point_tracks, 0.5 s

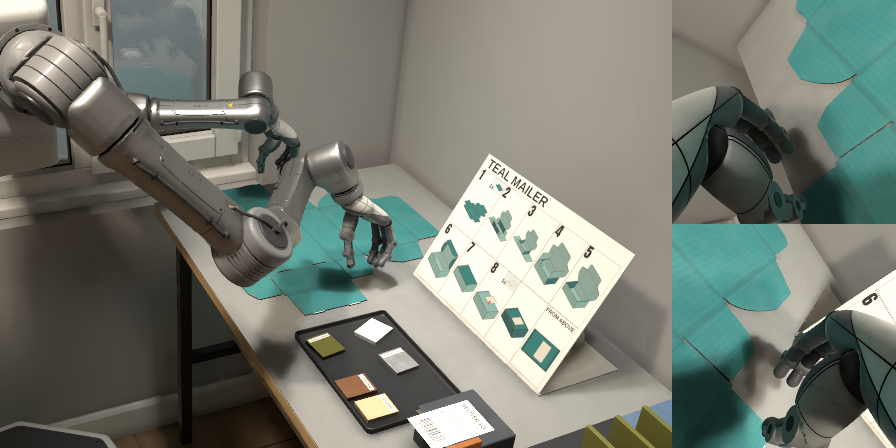R 53 72 1839, -9 97 22, 82 -5 57, 41, tips 14 22 134, 25 79 136, 6 79 135, -11 80 131. L -152 -133 2161, -34 75 56, -82 5 -57, 40, tips 14 -22 134, 25 -79 136, 6 -79 135, -11 -80 131. Base. Camera 1775, 8 -87 -50
0: (366.9, 200.8, 1.812)
1: (349.1, 259.5, 1.821)
2: (373.0, 257.2, 1.856)
3: (0.014, 0.022, 0.134)
4: (0.025, 0.079, 0.136)
5: (0.006, 0.079, 0.135)
6: (-0.011, 0.080, 0.131)
10: (287.4, 127.0, 2.094)
11: (260.7, 167.8, 2.144)
12: (282.4, 167.5, 2.178)
13: (0.014, -0.022, 0.134)
14: (0.025, -0.079, 0.136)
15: (0.006, -0.079, 0.135)
16: (-0.011, -0.080, 0.131)
base: (0.000, 0.000, 0.000)

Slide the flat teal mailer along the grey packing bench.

0: (363.5, 214.4, 1.829)
1: (346.0, 272.5, 1.838)
2: (369.6, 270.1, 1.872)
4: (0.025, 0.079, 0.135)
10: (286.9, 140.7, 2.107)
11: (260.3, 181.0, 2.157)
12: (281.9, 180.5, 2.192)
